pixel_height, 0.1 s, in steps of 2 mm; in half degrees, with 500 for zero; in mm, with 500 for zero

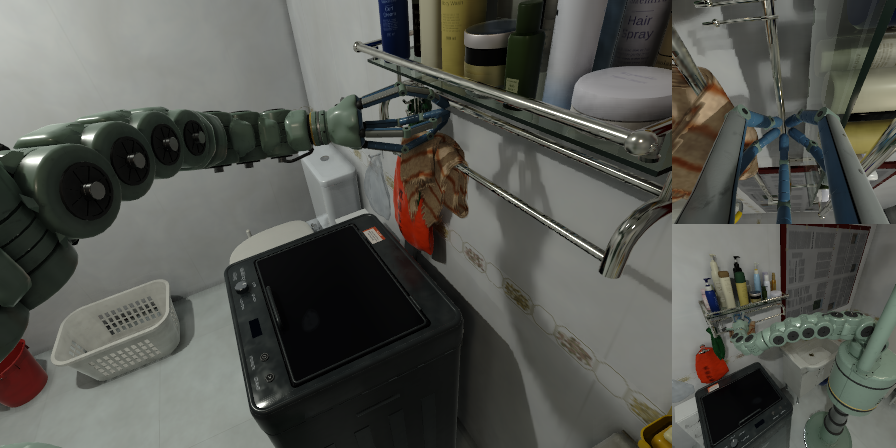R 138 253 617, 100 2 -2, -1 -52 -85, 14, tips 0 -14 191, 13 -4 191, 8 10 191, -8 11 191, -12 -4 190. Camera 1612, -10 59 80, 98 17 0

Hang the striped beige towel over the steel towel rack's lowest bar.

R441110679500500500503t500499500i502500501m501502501r499502501l494498502
